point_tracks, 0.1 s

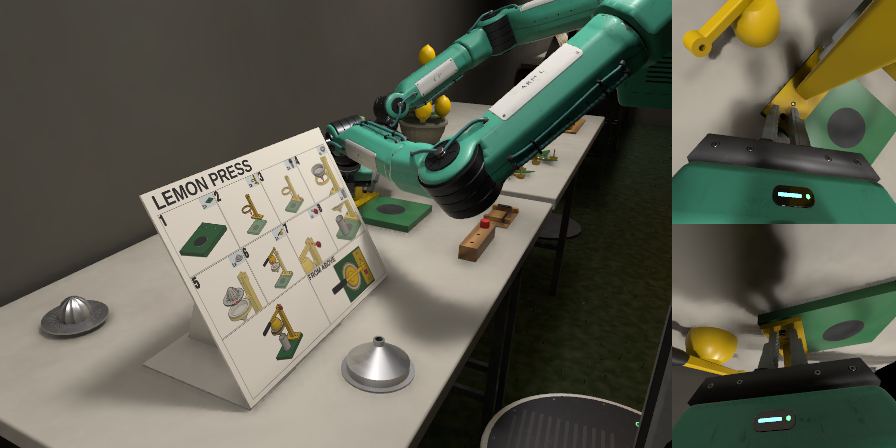R 74 -93 1414, -30 95 -5, 82 23 -53, 16. L 19 -56 1325, -3 59 81, 100 -1 4, 16. Base. Camera 500, 0 -92 -39
0: (379.5, 139.9, 1.420)
1: (359.0, 184.1, 1.423)
2: (371.1, 187.0, 1.405)
10: (345.2, 163.9, 1.228)
11: (350.8, 198.6, 1.326)
12: (335.5, 198.8, 1.324)
base: (0.000, 0.000, 0.000)

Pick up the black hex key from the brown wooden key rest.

0: (371.9, 139.1, 1.427)
1: (356.3, 184.9, 1.419)
2: (373.4, 186.6, 1.407)
10: (345.2, 163.9, 1.228)
11: (350.8, 198.7, 1.326)
12: (335.5, 198.8, 1.324)
